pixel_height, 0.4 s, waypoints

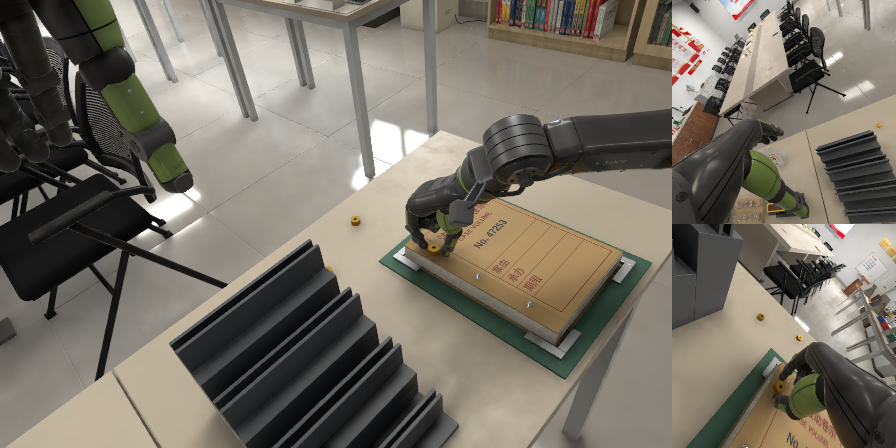R 67 518 505, 1 100 0, -79 0 61, 10, tips 14 30 124, 16 65 125, 7 45 69, -10 42 61, -22 41 56. L -152 117 218, 0 100 0, 84 0 -54, 96, tips 15 12 123, 21 -106 124, 4 -106 125, -13 -107 122, -28 -104 102. Camera 567, -11 66 74, 99 16 0

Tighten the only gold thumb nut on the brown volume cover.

R434245049500500500491t491511500i509490499m500500499r500500499l500500500 L101149450
